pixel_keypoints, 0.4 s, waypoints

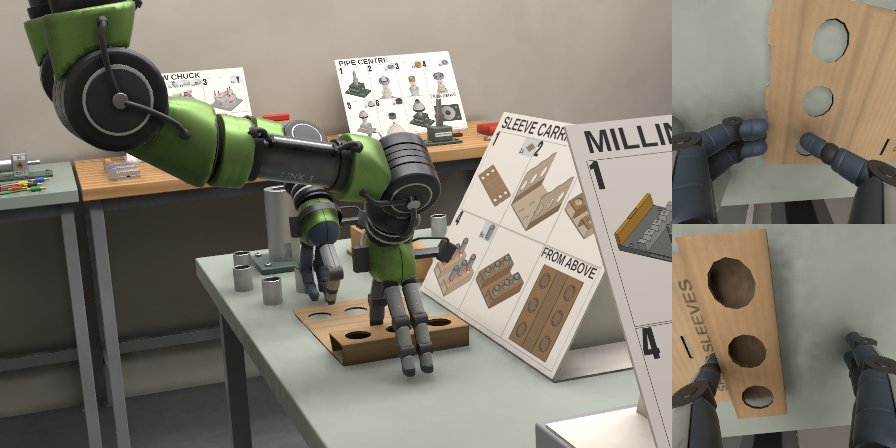R 75 153 1257, 8 98 17, 29 14 -95, 126, tips 0 -76 145, 12 74 147, -12 74 147. L -14 115 1488, 10 99 9, 29 6 -96, 30, tips 0 24 130, 12 -23 130, -12 -23 130. Base. Camera 1284, -6 -98 -21

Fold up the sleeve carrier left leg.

R550562504539681502579724502t500502502i500500499m500500499 L481497501494619499484612502t500500500i500500500m500501500 B500500500
